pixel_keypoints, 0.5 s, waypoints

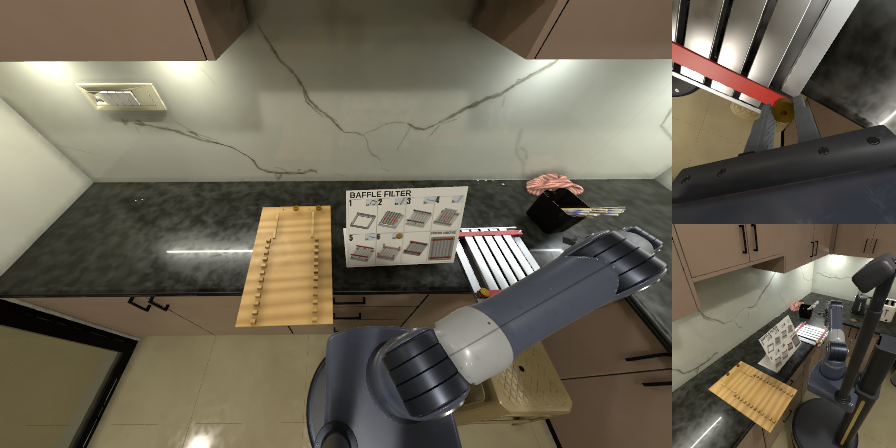R 754 188 744, 0 62 78, 68 -58 45, 24. Base. Head 0 52. Camera 787, 0 -62 -78

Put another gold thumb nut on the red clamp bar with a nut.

R759562503725590510727584495 E500500
